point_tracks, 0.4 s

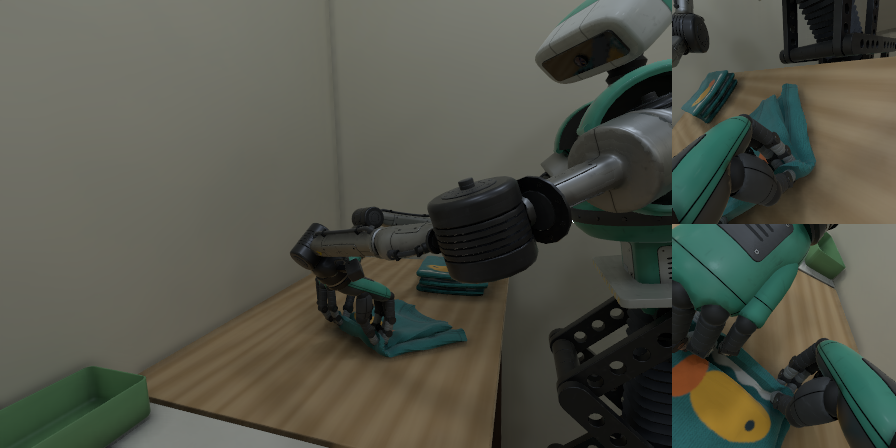R 13 199 888, 10 98 18, -81 18 -56, 1, tips 18 42 123, 21 58 126, 4 57 125, -12 51 122, -27 53 109. L 77 212 775, 10 98 17, -86 17 -47, 2, tips 14 -40 123, 22 -57 126, 4 -57 125, -12 -52 122, -27 -52 109. Base. Camera 1160, -6 -99 -15
0: (335.8, 261.9, 0.866)
1: (345.1, 314.3, 0.893)
2: (337.3, 317.3, 0.882)
3: (0.018, 0.042, 0.123)
4: (0.021, 0.058, 0.126)
5: (0.004, 0.057, 0.125)
6: (-0.012, 0.051, 0.122)
7: (-0.027, 0.053, 0.109)
10: (370.9, 275.0, 0.754)
11: (371.6, 338.3, 0.770)
12: (381.2, 334.8, 0.780)
13: (0.014, -0.040, 0.123)
14: (0.022, -0.057, 0.126)
15: (0.004, -0.057, 0.125)
16: (-0.012, -0.052, 0.122)
17: (-0.027, -0.052, 0.109)
base: (0.000, 0.000, 0.000)

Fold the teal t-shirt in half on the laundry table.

0: (334.1, 264.8, 0.841)
1: (343.7, 318.0, 0.871)
2: (336.8, 321.5, 0.858)
3: (0.017, 0.059, 0.116)
4: (0.020, 0.044, 0.121)
5: (0.004, 0.051, 0.122)
10: (377.3, 277.5, 0.739)
11: (379.5, 341.5, 0.756)
12: (387.4, 337.5, 0.767)
13: (0.018, -0.059, 0.115)
14: (0.021, -0.043, 0.120)
15: (0.004, -0.051, 0.122)
16: (-0.012, -0.050, 0.121)
